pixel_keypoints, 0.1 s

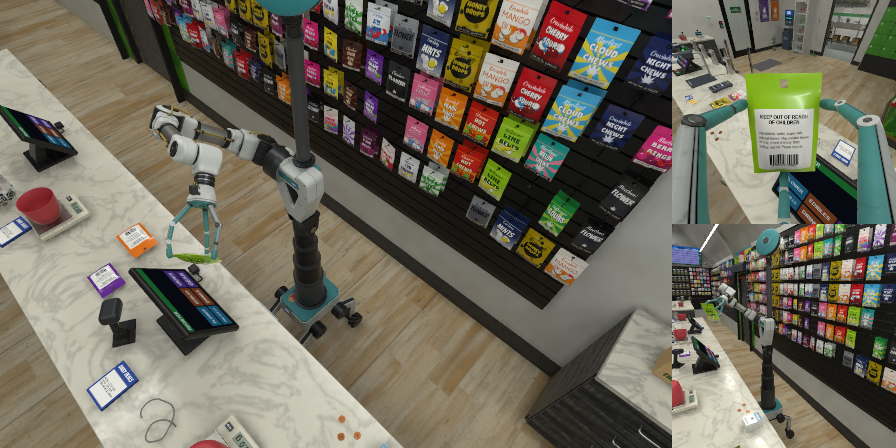R -394 89 1156, -4 98 -20, -87 7 49, 140, tips 0 -68 202, 59 34 203, -80 46 201. Base. Camera 1470, 1 -62 -78

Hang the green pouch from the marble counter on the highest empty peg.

R366487487379547486343551482t500504501i497498500m504498501 B500500500
